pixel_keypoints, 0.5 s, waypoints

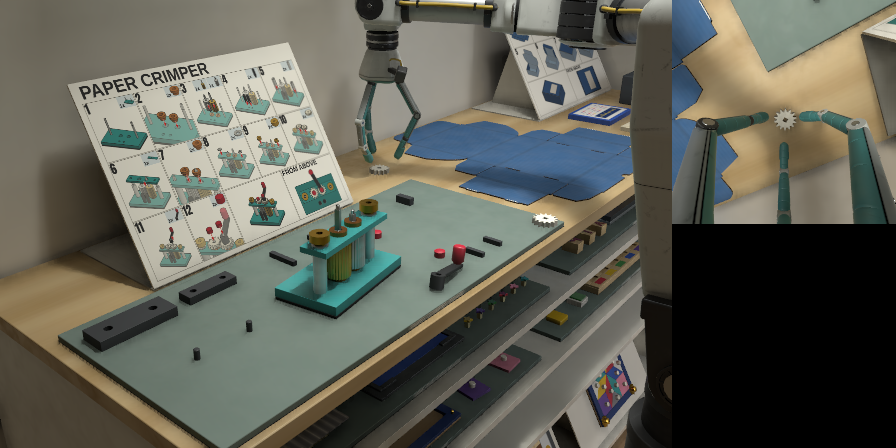R 86 -140 1423, 1 91 41, -99 -5 14, 54, tips 0 -33 199, 29 17 199, -29 17 200. Base. Camera 485, -1 -92 -40

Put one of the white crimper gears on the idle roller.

R544325507560415510525414504t500500500i500500500m500501500 B500500500
